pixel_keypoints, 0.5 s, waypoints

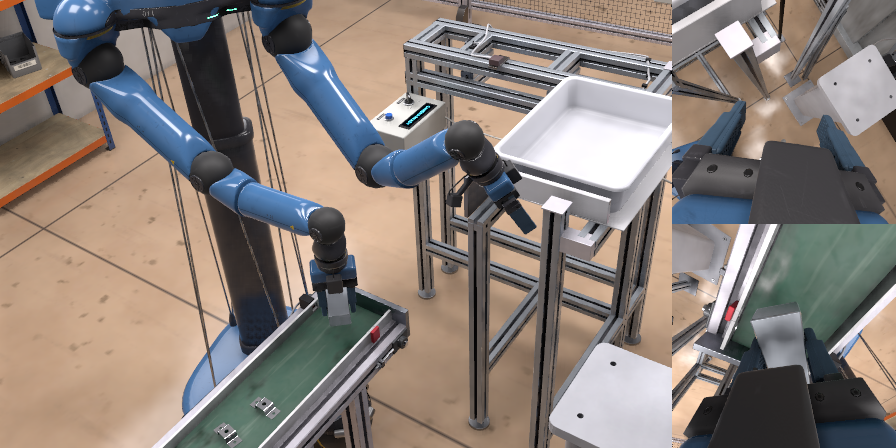R 5 178 1753, 11 79 61, -99 13 1, 51. L 372 -26 1645, 58 59 56, 17 59 -79, 94. Camera 1276, -11 -79 -61

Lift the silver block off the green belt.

R493536485514597486485603485 L652399485
